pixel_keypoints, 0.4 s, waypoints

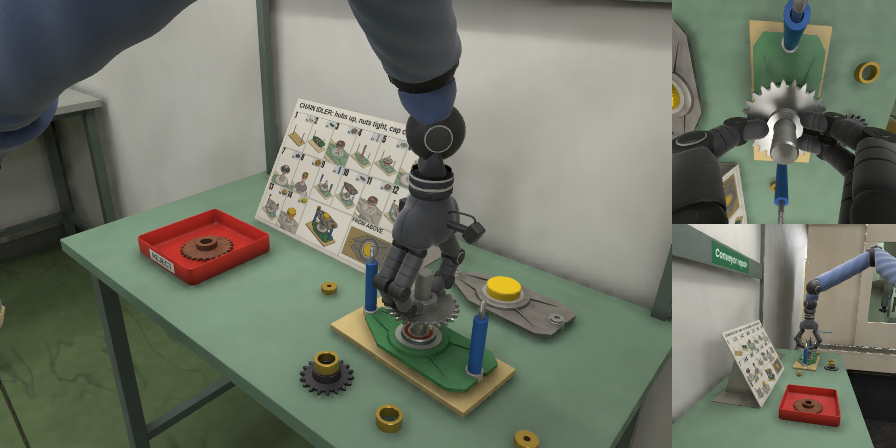R 129 116 832, 0 90 44, -74 29 -60, 33, tips 0 -29 159, 15 28 160, -15 26 160. Base. Camera 562, 0 -90 -44

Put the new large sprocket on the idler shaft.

R588544521591638514575653526t500511496i500488494m500492496 B500500500
